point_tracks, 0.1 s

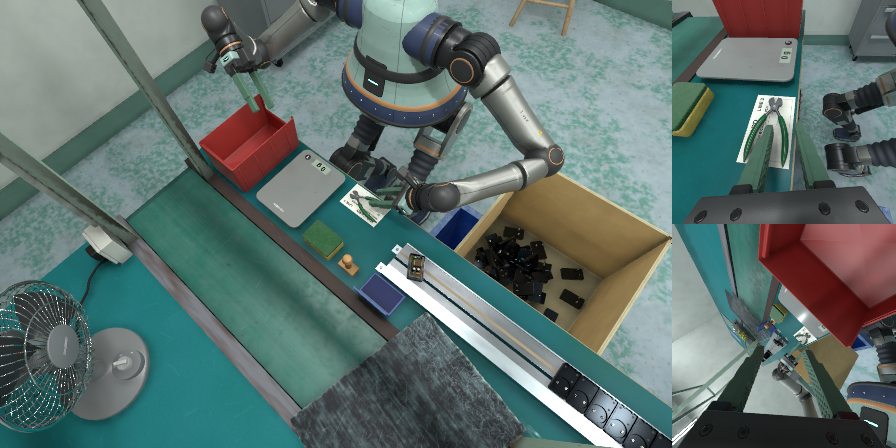R -188 -302 999, 47 87 16, 41 -38 83, 58. L 114 -72 1077, -58 -5 81, 52 -79 32, 30. Camera 964, -9 -44 -89
0: (237.0, 60.6, 0.979)
1: (252.2, 106.5, 0.966)
2: (269.4, 102.7, 1.031)
10: (408.2, 196.8, 0.979)
11: (380.8, 190.0, 1.085)
12: (371.9, 204.0, 1.069)

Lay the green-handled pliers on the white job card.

10: (409.4, 190.3, 0.951)
11: (381.2, 184.0, 1.057)
12: (372.0, 198.3, 1.040)
